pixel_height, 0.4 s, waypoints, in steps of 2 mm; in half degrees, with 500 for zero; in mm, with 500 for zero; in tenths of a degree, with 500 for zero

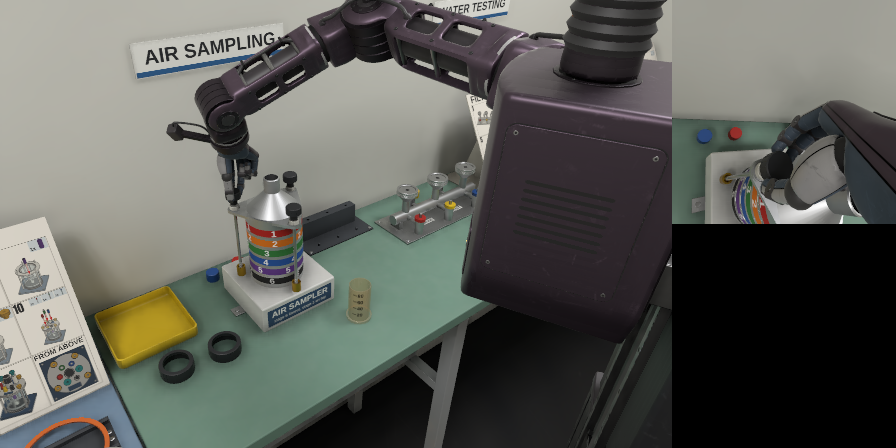R -184 459 815, -2 98 -17, 5 17 98, 22, tips 12 21 104, 20 56 104, 5 56 104, -9 36 47, -18 35 43. Base. Camera 1487, 1 54 84, 100 -1 0

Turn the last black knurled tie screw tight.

R232191514500497499508t500496500i500504501m500504500r500499500l500500500 B500500500
